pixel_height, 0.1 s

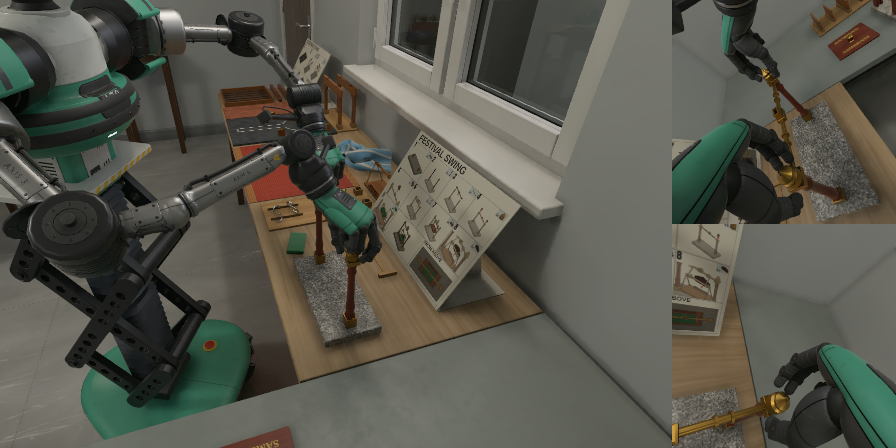R 36 472 582, -1 100 -1, 92 0 -38, 33, tips 15 23 124, 24 71 126, 6 71 125, -10 40 63, -21 40 57. L -34 474 792, 0 100 1, -46 -1 89, 33, tips 15 -23 124, 24 -71 126, 6 -71 125, -10 -40 63, -22 -40 56. Base. Camera 697, 1 58 82, 100 -1 0

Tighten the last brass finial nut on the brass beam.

R351251223501462500501t500500500i500500500m500500500r500500502l500500501 L318194221500461500501t500500500i500501500m500500500r500500502l501501503 B500500500
